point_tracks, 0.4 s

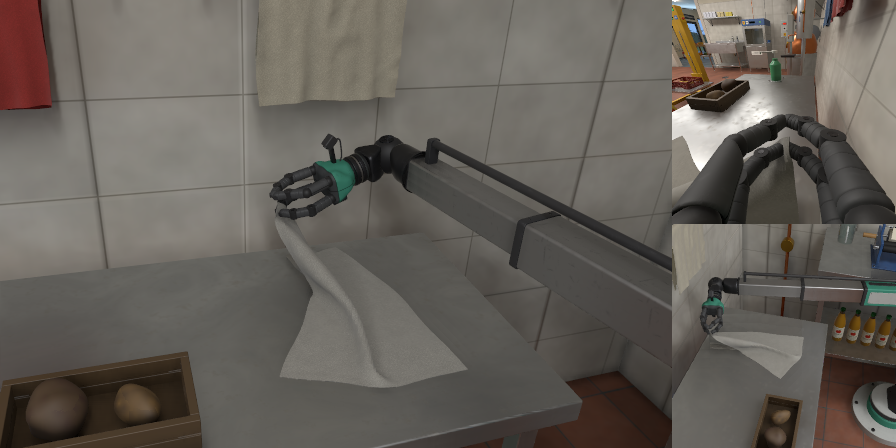R -102 -40 1157, -85 40 -35, -51 -42 75, 0, tips 18 -3 147, 18 6 148, -18 5 147, -18 -7 145. Camera 1350, 5 -89 -46
0: (334.8, 177.2, 1.199)
1: (282.9, 203.5, 1.149)
2: (278.1, 199.3, 1.164)
3: (0.018, -0.003, 0.147)
4: (0.018, 0.006, 0.148)
5: (-0.018, 0.005, 0.147)
6: (-0.018, -0.007, 0.145)

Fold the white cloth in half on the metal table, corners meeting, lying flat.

0: (302.8, 181.0, 1.163)
1: (247.2, 206.2, 1.112)
2: (242.8, 201.9, 1.127)
3: (0.018, 0.026, 0.128)
4: (0.018, -0.037, 0.117)
5: (-0.018, -0.032, 0.119)
6: (-0.018, 0.028, 0.122)
